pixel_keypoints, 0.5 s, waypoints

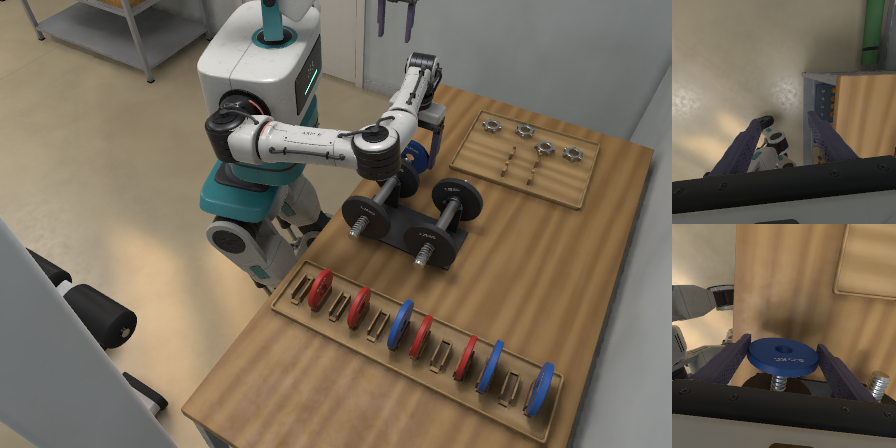R 194 -176 1336, 2 65 76, 86 38 -34, 103. L 179 -581 1588, 1 65 76, 91 30 -28, 75. Base. Camera 988, -1 -65 -76

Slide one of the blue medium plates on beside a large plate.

R577343498553388497593409500 L560160500 B500500500
